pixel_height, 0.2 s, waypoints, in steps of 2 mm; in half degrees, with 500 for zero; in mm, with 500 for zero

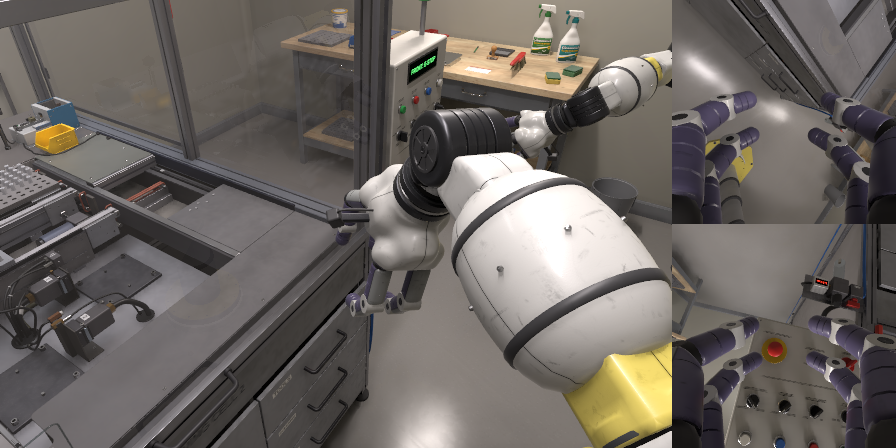R 449 734 1383, -64 64 42, -40 20 -90, 68, tips 29 -47 234, 29 47 235, -29 47 234, -29 -47 235. L 41 542 624, -27 87 40, -14 -45 88, 88, tips 29 63 235, 29 -51 235, -29 -51 235, -29 51 235. Camera 1774, -1 58 81, 100 2 0

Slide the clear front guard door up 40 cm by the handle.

R481155520500500500499t500499500i500501500m500500500r500500500 L346291596509490503486t500488500i500505500m500504500r500496500
